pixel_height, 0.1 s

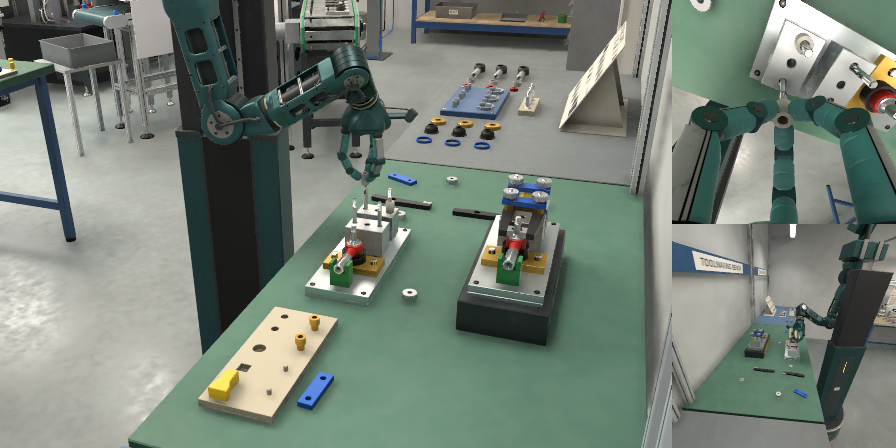R 50 542 1379, -1 100 0, -44 0 -90, 11, tips 0 -14 152, 11 6 152, -13 7 151. Base. Camera 699, -1 43 90, 100 2 0

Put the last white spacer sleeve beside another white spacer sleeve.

R365173156500500499489t500516491i483488488m517489489 B500500500
